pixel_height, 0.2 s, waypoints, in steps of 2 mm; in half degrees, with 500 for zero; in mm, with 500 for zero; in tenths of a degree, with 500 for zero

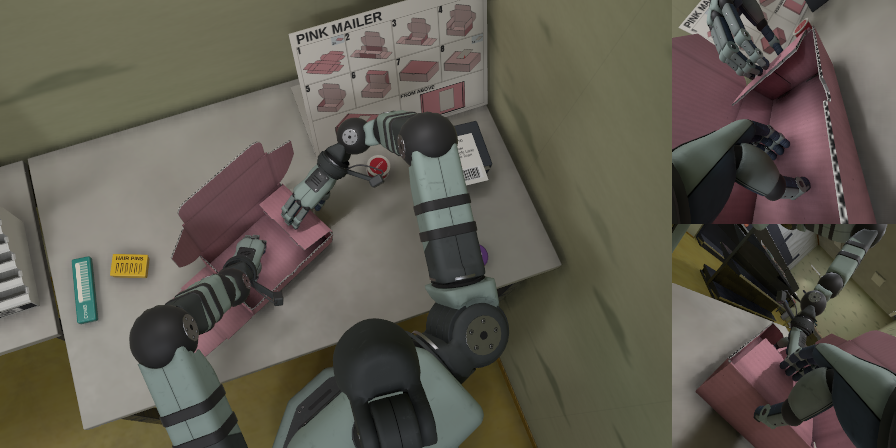R -57 1258 453, -23 95 -22, -68 -32 -66, 56, tips 13 5 105, 17 73 105, 3 74 105, -11 74 102. L -161 1328 370, 0 100 0, -14 0 -99, 44, tips 13 -11 105, 18 -68 105, 3 -68 105, -10 -69 102. Base. Camera 2143, 0 95 33, 100 0 0

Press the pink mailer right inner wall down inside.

R304217436502500497501t500500500i500500500m500500500r500500500 L257265401500500500496t501496500m500499500r500500500 B500500500
